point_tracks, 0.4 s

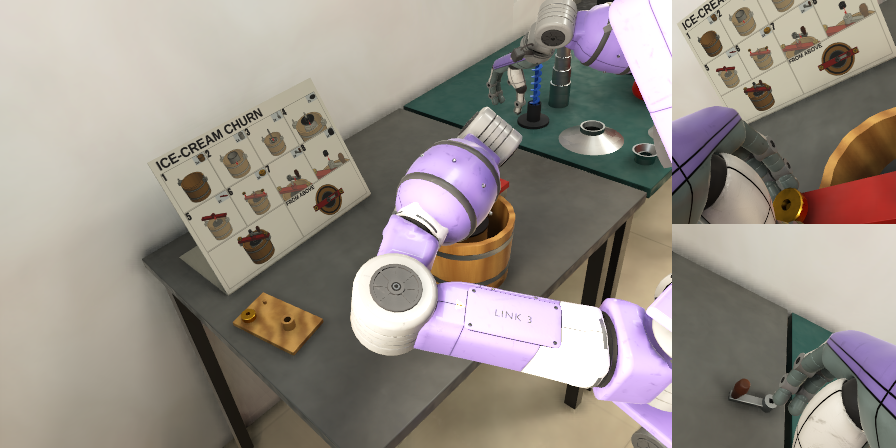R 371 -261 1229, 14 78 61, -42 -51 75, 47, tips 15 16 124, 24 77 125, 7 78 125, -10 40 66. L 153 7 962, 14 78 61, 87 19 -45, 23, tips 15 -28 124, 23 -66 125, 6 -65 125, -10 -40 65. Base. Camera 1557, -14 -78 -61
0: (509.0, 48.2, 1.156)
1: (516.9, 107.5, 1.204)
2: (496.9, 96.8, 1.254)
3: (0.015, 0.016, 0.124)
4: (0.024, 0.077, 0.125)
5: (0.007, 0.078, 0.125)
6: (-0.010, 0.040, 0.066)
10: (422.3, 167.4, 0.889)
11: (437.6, 229.6, 0.952)
12: (413.8, 224.7, 0.971)
13: (0.015, -0.028, 0.124)
14: (0.023, -0.066, 0.125)
15: (0.006, -0.065, 0.125)
16: (-0.010, -0.040, 0.065)
base: (0.000, 0.000, 0.000)

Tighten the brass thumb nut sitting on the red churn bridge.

0: (508.9, 48.3, 1.156)
1: (516.8, 107.5, 1.204)
2: (496.8, 96.8, 1.254)
10: (422.1, 167.6, 0.889)
11: (432.1, 228.6, 0.957)
12: (418.9, 225.9, 0.967)
13: (0.019, -0.062, 0.109)
14: (0.022, -0.051, 0.120)
15: (0.005, -0.051, 0.118)
16: (-0.010, -0.040, 0.063)
